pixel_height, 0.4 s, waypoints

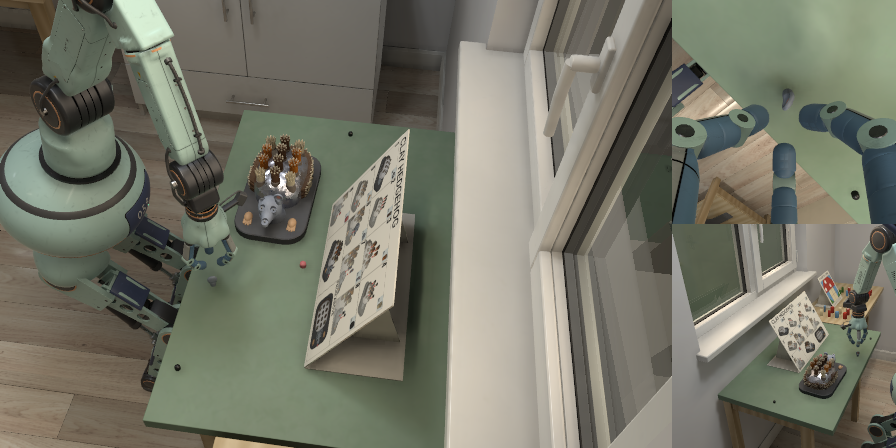R -230 1122 812, -2 100 1, 25 1 -97, 26, tips 0 -21 147, 18 10 147, -18 11 146. Base. Camera 1210, 2 78 63, 100 -2 0

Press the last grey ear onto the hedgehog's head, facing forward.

R208265068499496497499t500501500i500500500m501499500 B500500500
